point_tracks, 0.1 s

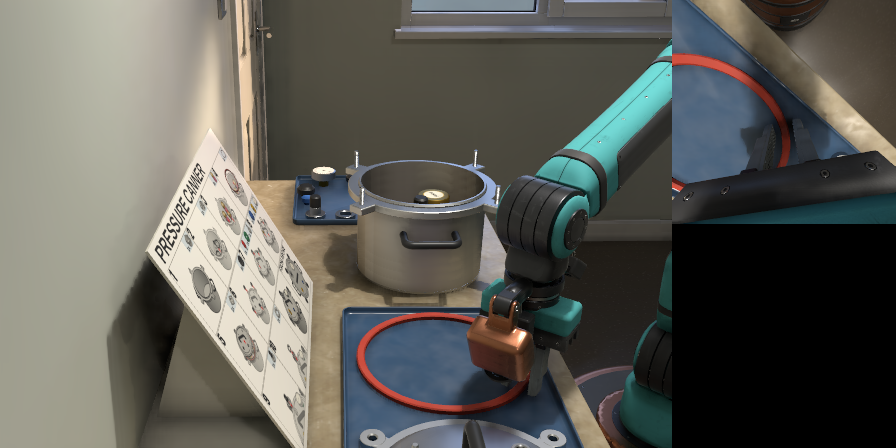R 235 197 943, 0 91 41, 81 24 -53, 26. Camera 1439, 0 -92 -40
0: (530.8, 295.6, 0.895)
1: (503.6, 372.1, 0.956)
2: (537.6, 384.8, 0.931)

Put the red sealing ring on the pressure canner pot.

0: (530.9, 295.7, 0.895)
1: (512.8, 375.9, 0.949)
2: (527.7, 381.5, 0.938)
